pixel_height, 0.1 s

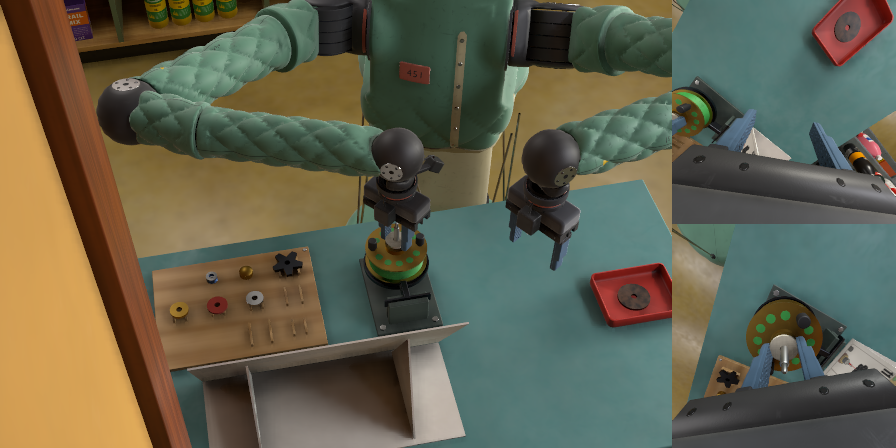R 56 1396 1191, 0 100 0, 78 0 -63, 34. L 283 1311 1089, 0 100 0, 68 0 -73, 75. Camera 1514, -3 75 66, 100 4 0

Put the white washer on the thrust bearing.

R395237117500501500514 L535247203
